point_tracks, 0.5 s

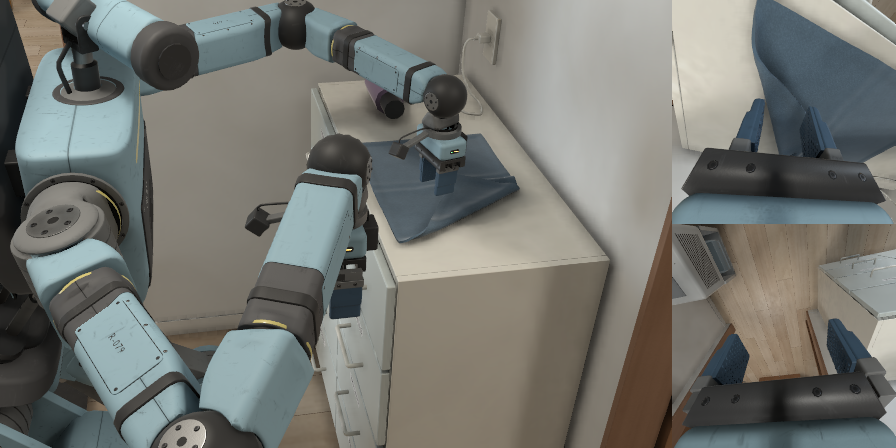R 2 77 1056, -2 83 55, -18 -55 82, 94. L 190 -81 1535, -2 83 55, -41 -51 76, 45. Camera 1729, 2 -83 -55
0: (337.9, 203.6, 0.990)
1: (344.6, 310.0, 1.009)
2: (328.5, 256.6, 1.103)
10: (441.6, 122.4, 1.469)
11: (427.4, 171.9, 1.559)
12: (444.7, 188.1, 1.511)

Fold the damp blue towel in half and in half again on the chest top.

0: (337.9, 203.7, 0.990)
1: (344.6, 310.0, 1.009)
2: (328.5, 256.7, 1.103)
10: (454.6, 98.8, 1.519)
11: (436.5, 149.8, 1.604)
12: (460.8, 161.3, 1.567)
